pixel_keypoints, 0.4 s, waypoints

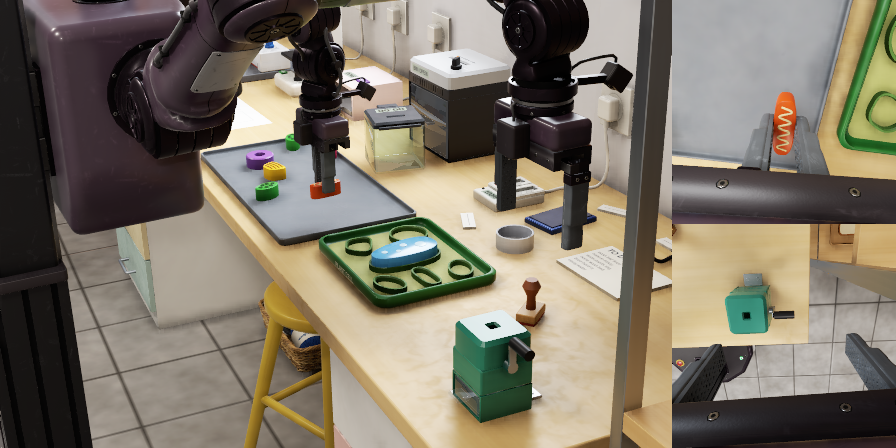R 215 -7 1139, 4 92 39, 42 34 -84, 110. L -19 -68 1779, 4 92 39, 44 34 -83, 18. Base. Camera 713, -4 -92 -39

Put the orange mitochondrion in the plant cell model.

R704329500 L510351463521460468506454460 B500500500
